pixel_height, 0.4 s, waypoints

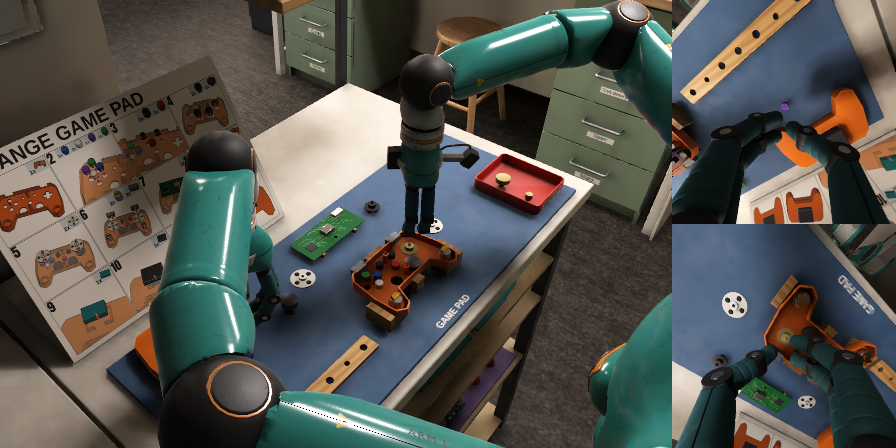R 118 628 728, 1 100 0, 3 0 -100, 13, tips 0 -16 145, 12 14 147, -12 14 147. L -122 615 529, 0 100 0, -98 0 -18, 2, tips 0 10 145, 12 -9 147, -12 -9 147. Base. Camera 720, 0 66 75, 100 0 0

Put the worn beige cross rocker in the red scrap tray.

R411229074500504501501t500501500i500500500m500500500 L243311105500500500501t500500500i500500500m500499500 B500500500
